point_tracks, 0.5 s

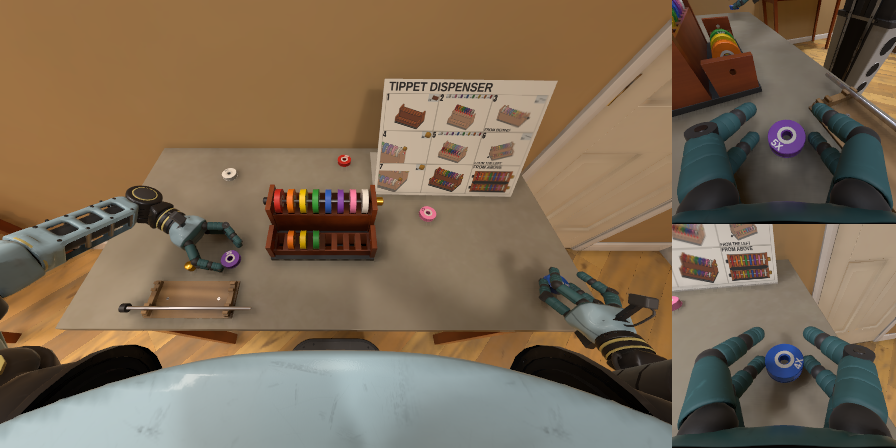R 504 125 494, 16 -56 82, 98 15 -10, 39, tips 19 -28 131, 19 28 131, -19 29 132, -19 -29 131. L -270 74 556, 83 54 13, -43 77 -47, 57, tips 19 37 131, 19 -36 131, -19 -37 131, -19 37 131. Base. Head 0 58. Camera 544, 0 -53 -85
0: (608.2, 331.4, 0.397)
1: (548.7, 277.4, 0.497)
2: (577.8, 282.1, 0.492)
3: (0.019, -0.028, 0.131)
4: (0.019, 0.028, 0.131)
5: (-0.019, 0.029, 0.132)
6: (-0.019, -0.029, 0.131)
10: (182.0, 226.8, 0.540)
11: (215.8, 266.3, 0.538)
12: (236.3, 240.5, 0.574)
13: (0.019, 0.037, 0.131)
14: (0.019, -0.036, 0.131)
15: (-0.019, -0.037, 0.131)
16: (-0.019, 0.037, 0.131)
base: (0.000, 0.000, 0.000)
head: (0.001, 1.014)

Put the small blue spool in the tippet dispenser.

0: (601.2, 305.3, 0.407)
1: (540.5, 260.8, 0.512)
2: (568.4, 264.8, 0.508)
5: (-0.019, 0.023, 0.130)
6: (-0.019, -0.024, 0.129)
10: (182.2, 226.6, 0.541)
11: (216.1, 266.2, 0.539)
12: (236.5, 240.3, 0.575)
14: (0.019, -0.037, 0.131)
